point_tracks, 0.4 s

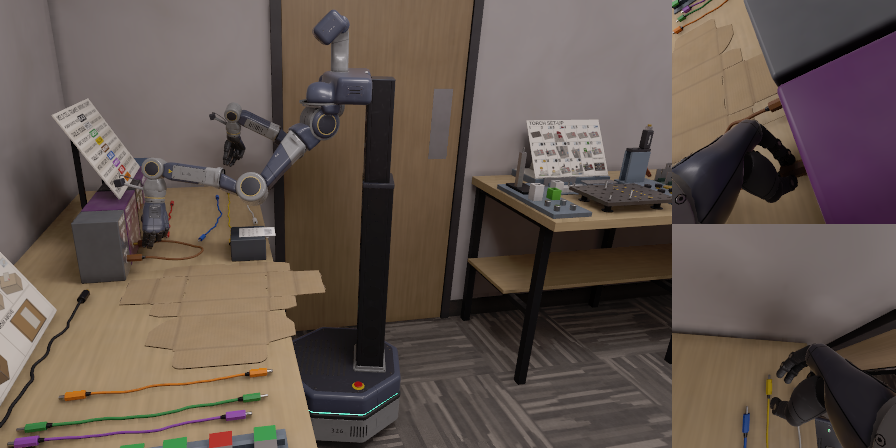R -483 -273 2214, -30 95 6, 21 1 98, 28, tips 15 25 124, 24 69 125, 6 68 125, -10 40 66, -21 39 59. L -593 59 1568, -31 72 62, -31 -70 65, 14, tips 14 -23 125, 23 -51 126, 8 -53 127, -11 -43 56, -22 -42 51. Base. Camera 667, 2 -94 -35
0: (234.1, 135.5, 2.207)
1: (223.9, 160.8, 2.190)
2: (228.6, 162.2, 2.237)
3: (0.015, 0.025, 0.124)
4: (0.024, 0.069, 0.125)
5: (0.006, 0.068, 0.125)
6: (-0.010, 0.040, 0.066)
7: (-0.021, 0.039, 0.059)
10: (149.5, 213.9, 1.493)
11: (146.1, 237.7, 1.579)
12: (146.8, 245.6, 1.557)
13: (0.014, -0.023, 0.125)
14: (0.023, -0.051, 0.126)
15: (0.008, -0.053, 0.127)
16: (-0.011, -0.043, 0.056)
17: (-0.022, -0.042, 0.051)
base: (0.000, 0.000, 0.000)

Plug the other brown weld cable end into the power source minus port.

0: (234.1, 135.5, 2.207)
1: (223.9, 160.7, 2.190)
2: (228.6, 162.2, 2.237)
4: (0.024, 0.070, 0.126)
5: (0.006, 0.069, 0.125)
7: (-0.021, 0.039, 0.058)
10: (149.6, 213.4, 1.493)
11: (146.3, 238.9, 1.574)
12: (146.7, 243.5, 1.561)
13: (0.017, -0.049, 0.118)
14: (0.020, -0.038, 0.121)
15: (0.005, -0.041, 0.120)
16: (-0.010, -0.043, 0.056)
17: (-0.021, -0.042, 0.051)
